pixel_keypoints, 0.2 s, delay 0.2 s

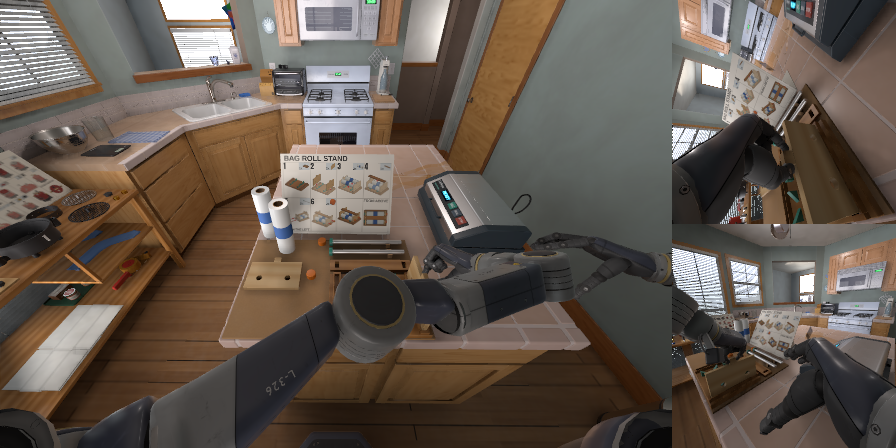R 497 100 504, -76 50 41, -36 -86 36, 96, tips 15 -12 123, 20 103 125, 4 106 125, -13 106 122, -29 104 102. L 234 134 565, -49 63 61, 6 71 -70, 9, tips 13 -30 124, 16 -63 125, 6 -45 63, -10 -43 56, -22 -41 51. Base. Head 0 41. Camera 1532, 0 -75 -66

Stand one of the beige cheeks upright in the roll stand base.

R787528500t500501500i500503499m500500500r500500500l500500500 L630538500592583505589572496t500501500i500500500m500500500r500500500l501501501 B500500500 E500500
